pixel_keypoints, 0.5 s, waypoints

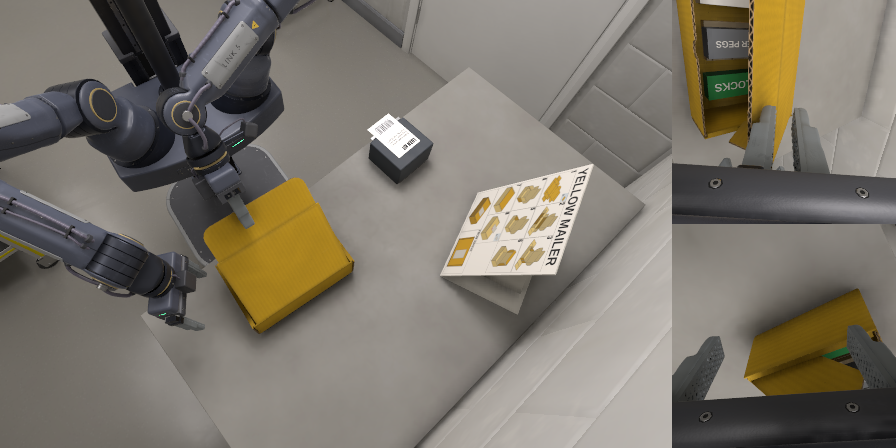R -278 153 846, 28 42 86, -11 -88 47, 100. L -171 -10 791, 34 76 56, 46 38 -80, 13. Base. Camera 964, 0 -39 -92

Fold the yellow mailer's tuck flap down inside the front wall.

R351613527402647544376577523 L378412503412497499407485505 B500500500
